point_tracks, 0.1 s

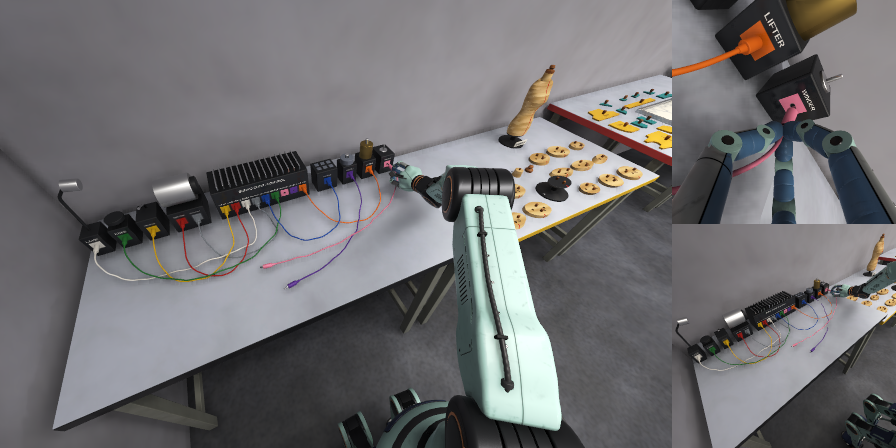R 233 -208 1026, -34 -44 83, 72 -69 -7, 1, tips 0 -9 147, 7 3 146, -8 4 147. Base. Camera 681, 0 -67 -75
0: (412.0, 179.3, 0.926)
1: (392.3, 172.0, 1.027)
2: (396.2, 168.2, 1.026)
3: (0.000, -0.009, 0.147)
4: (0.007, 0.003, 0.146)
5: (-0.008, 0.004, 0.147)
base: (0.000, 0.000, 0.000)

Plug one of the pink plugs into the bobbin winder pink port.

0: (411.5, 178.8, 0.929)
1: (392.0, 171.4, 1.029)
2: (395.8, 167.8, 1.028)
3: (0.000, -0.001, 0.143)
4: (0.006, 0.002, 0.146)
5: (0.004, -0.005, 0.139)
